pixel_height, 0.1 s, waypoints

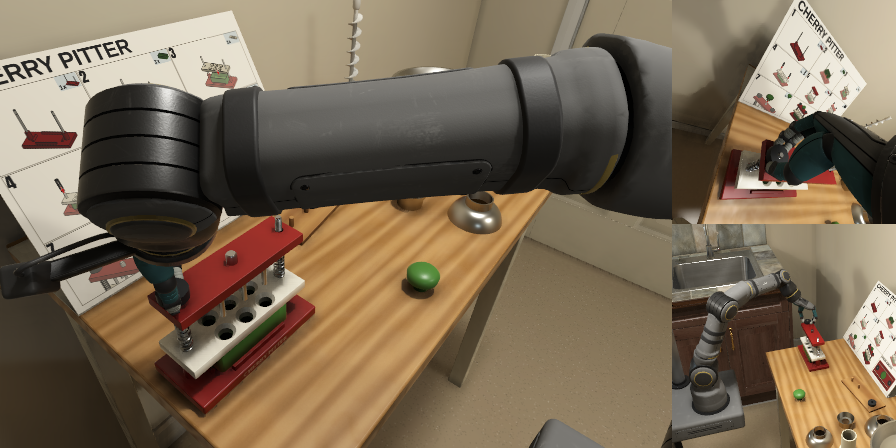R -135 309 284, 0 100 -1, -37 1 93, 21, tips 13 23 104, 20 55 105, 6 57 105. Base. Camera 456, 3 62 78, 100 -5 0

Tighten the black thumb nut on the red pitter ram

R171289147501585499485t500520493i498490497m499488495 B500500500
